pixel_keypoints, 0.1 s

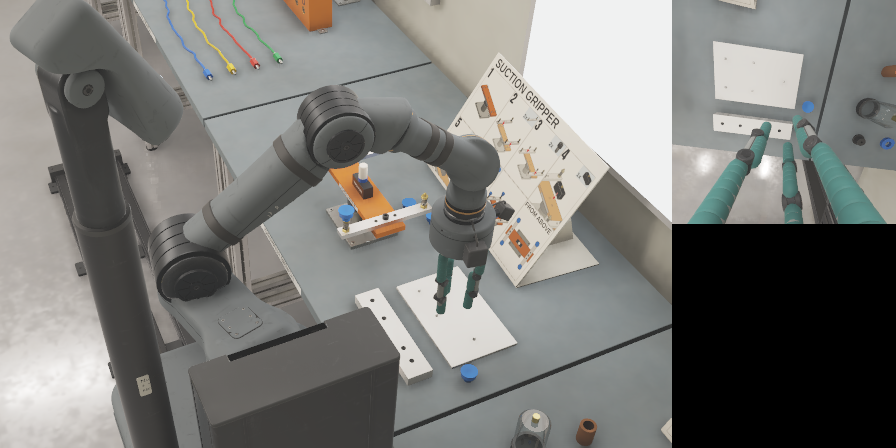R 198 126 1511, -1 73 68, 96 18 -19, 40. Base. Camera 1273, 0 -74 -67

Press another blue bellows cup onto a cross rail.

R637578499612646499647656499
